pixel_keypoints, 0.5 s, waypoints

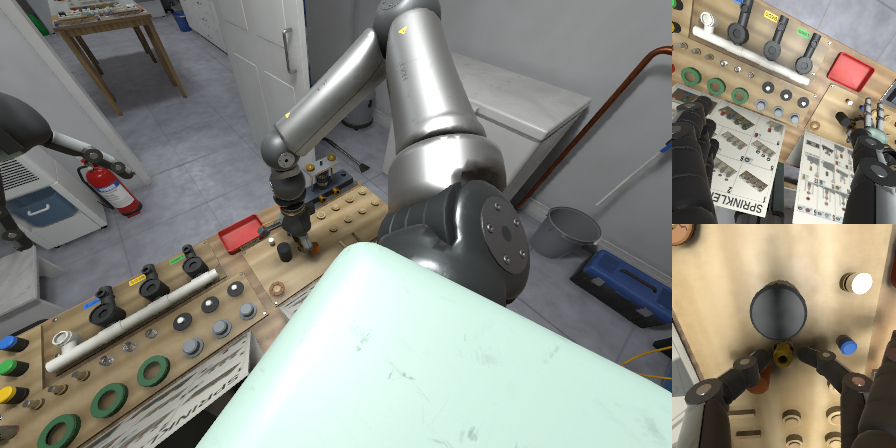R -104 55 709, 0 62 79, -60 -63 50, 26, tips 0 -23 145, 23 100 131, 0 21 147, -23 103 129. L -387 -37 359, 0 62 79, 54 -66 52, 126, tips 0 76 145, 23 -74 147, 0 -74 147, -23 -74 147. Camera 623, 0 -62 -79

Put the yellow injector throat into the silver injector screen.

R458488500466534503460521497t500504500i500503498m500495500r500499500 L147345499
